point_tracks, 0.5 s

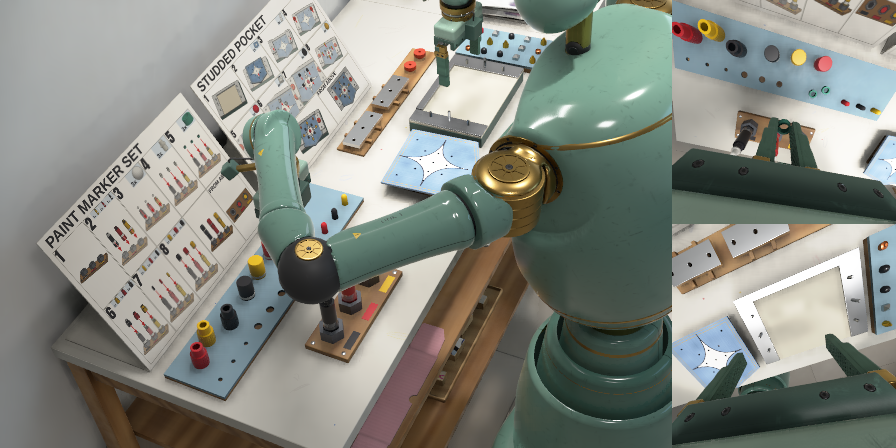R 251 -323 2073, 11 71 69, 58 -62 53, 110. L -78 11 1752, 11 71 69, 43 -66 61, 17. Base. Camera 1379, -11 -71 -69
0: (457.1, 12.5, 1.990)
1: (442.2, 80.5, 2.038)
2: (475.2, 46.3, 2.108)
10: (279.2, 177.6, 1.669)
11: (294.2, 222.4, 1.764)
12: (284.2, 237.0, 1.741)
base: (0.000, 0.000, 0.000)

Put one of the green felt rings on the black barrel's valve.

0: (457.1, 12.5, 1.989)
1: (442.2, 80.5, 2.038)
2: (475.2, 46.2, 2.108)
10: (304.4, 210.1, 1.602)
11: (316.7, 258.7, 1.692)
12: (311.3, 267.0, 1.679)
